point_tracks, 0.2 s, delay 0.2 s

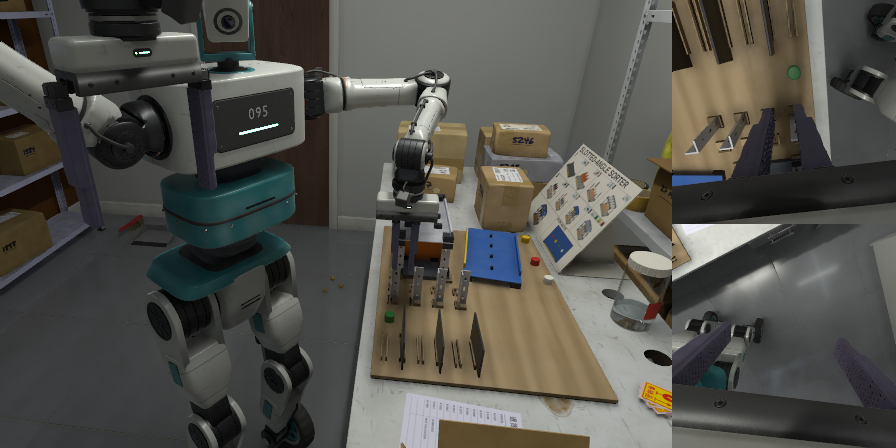R -203 -33 515, -1 90 43, -64 33 -69, 128. L 152 90 1043, 0 89 45, -99 -6 12, 25. Base. Camera 684, 1 -90 -44
0: (134.5, 83.2, 0.463)
1: (208.9, 176.6, 0.566)
2: (86.9, 214.2, 0.464)
10: (405.5, 214.9, 0.989)
11: (392.1, 261.8, 1.045)
12: (411.8, 263.2, 1.040)
base: (0.000, 0.000, 0.000)

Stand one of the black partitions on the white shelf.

0: (134.2, 82.9, 0.462)
1: (208.8, 176.3, 0.566)
2: (86.8, 214.1, 0.463)
10: (408.6, 248.9, 0.909)
11: (393.9, 298.2, 0.964)
12: (415.3, 299.9, 0.958)
